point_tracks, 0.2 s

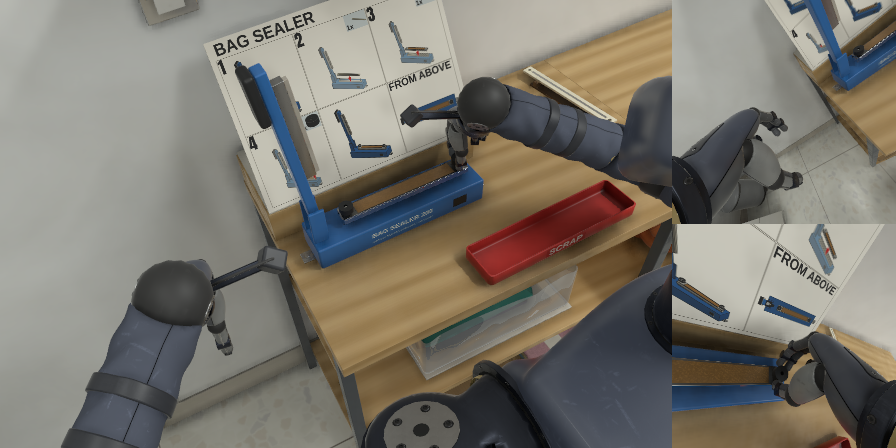R 219 -119 1039, 12 66 74, 2 -75 66, 21, tips 15 29 124, 24 65 125, 6 65 124, -10 40 65, -22 39 58. L -156 125 758, 12 66 74, 41 65 -64, 70, tips 15 -4 125, 24 -89 126, 6 -89 125, -10 -40 66, -22 -39 60. Base. Camera 810, -12 -66 -74
0: (460.5, 101.5, 0.949)
1: (459.1, 164.2, 1.025)
2: (456.4, 148.5, 1.052)
3: (0.015, 0.029, 0.124)
4: (0.024, 0.065, 0.125)
5: (0.006, 0.065, 0.124)
6: (-0.010, 0.040, 0.065)
7: (-0.022, 0.039, 0.058)
10: (186.0, 262.9, 0.669)
11: (225.0, 346.1, 0.729)
12: (205.9, 293.8, 0.787)
13: (0.015, -0.004, 0.125)
14: (0.024, -0.089, 0.126)
15: (0.006, -0.089, 0.125)
16: (-0.010, -0.040, 0.066)
17: (-0.022, -0.039, 0.060)
base: (0.000, 0.000, 0.000)

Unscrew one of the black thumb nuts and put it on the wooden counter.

0: (460.1, 101.2, 0.950)
1: (458.6, 160.9, 1.030)
2: (456.9, 151.2, 1.047)
3: (0.016, 0.039, 0.122)
4: (0.023, 0.061, 0.124)
5: (0.006, 0.063, 0.124)
6: (-0.010, 0.040, 0.062)
7: (-0.021, 0.040, 0.056)
10: (186.0, 262.8, 0.669)
11: (225.0, 346.1, 0.729)
12: (205.8, 293.6, 0.787)
15: (0.006, -0.090, 0.125)
17: (-0.021, -0.039, 0.060)
